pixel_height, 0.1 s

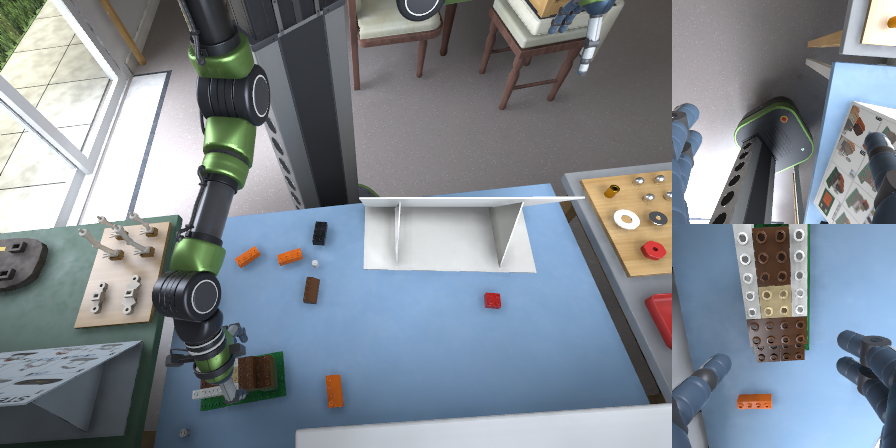R -264 723 119, -1 100 2, -19 -2 98, 84, tips 0 -52 146, 12 50 147, -12 50 146. L 463 534 738, 0 100 0, 4 0 -100, 126, tips 0 75 145, 12 -74 147, -12 -74 147. Base. Camera 863, -9 86 51, 99 10 0

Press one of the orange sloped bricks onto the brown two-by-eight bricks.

R243352139500486499501t500500500i500501500m500501500 L569046329500500500500 B500500500
